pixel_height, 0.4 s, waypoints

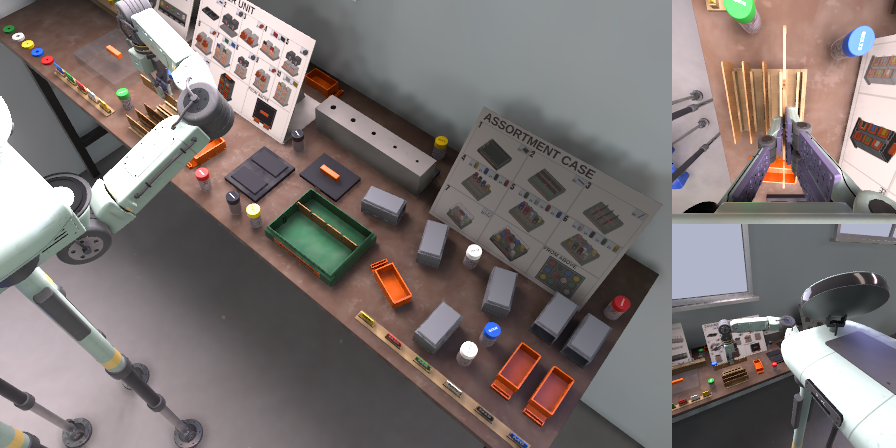R -472 1031 1126, 0 100 0, 66 0 75, 2. Base. Camera 1143, 0 83 56, 100 0 0

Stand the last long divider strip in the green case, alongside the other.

R190111135500500500498 B500500500
